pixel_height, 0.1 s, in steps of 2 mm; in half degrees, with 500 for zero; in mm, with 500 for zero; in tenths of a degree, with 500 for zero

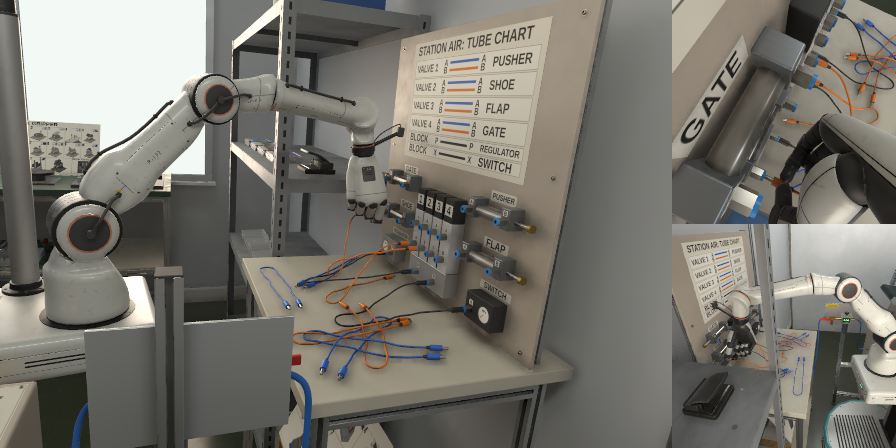R 123 292 1334, 1 75 66, 22 64 -73, 0, tips 24 55 154, 26 79 156, 9 64 89, -14 62 79, -31 59 72. Base. Camera 1311, 2 24 97, 100 -8 0

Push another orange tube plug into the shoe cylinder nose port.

R368213509500500500500t503516492i503484490m500500500r500500500l500500500
